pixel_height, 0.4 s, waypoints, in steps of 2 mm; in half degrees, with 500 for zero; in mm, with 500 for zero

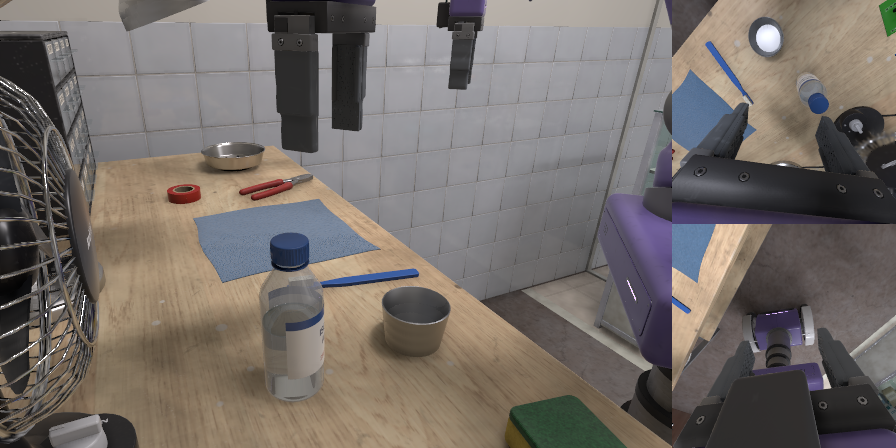R 208 78 779, 0 100 0, 32 0 95, 77. L -8 77 385, -1 100 0, -42 0 -91, 80. Camera 1192, 0 40 92, 100 -1 0

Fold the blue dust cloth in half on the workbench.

R440104537497485507459 L297159537492544509456
